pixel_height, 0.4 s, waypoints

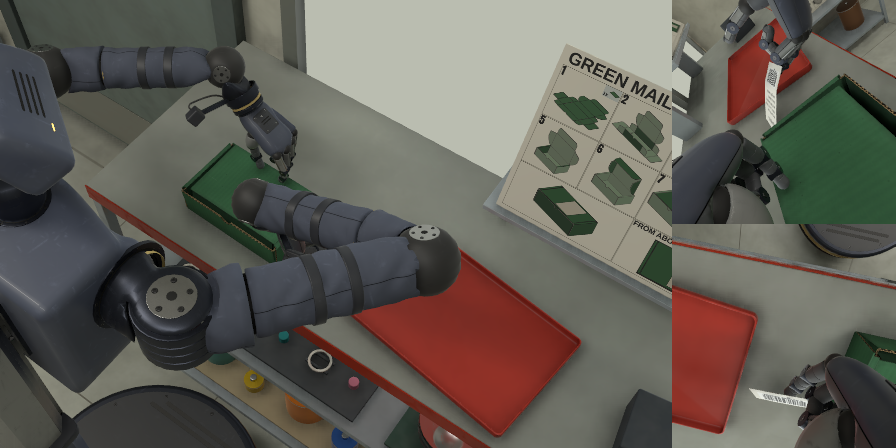R 13 1242 828, 82 36 44, -35 93 -11, 49, tips 15 3 125, 15 91 126, 6 44 74, -10 40 66, -21 39 60. L -115 1288 996, 0 100 0, -79 1 61, 23, tips 15 -20 124, 15 -72 125, 6 -44 74, -10 -41 66, -21 -39 59. Base. Camera 1370, 0 83 56, 100 -1 0

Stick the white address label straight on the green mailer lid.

R339230128499500501501i500499500m500500500r500499499l500500500 L253152122496488494506t500504500i499495500m500500500r500500500l500500500 B500500500
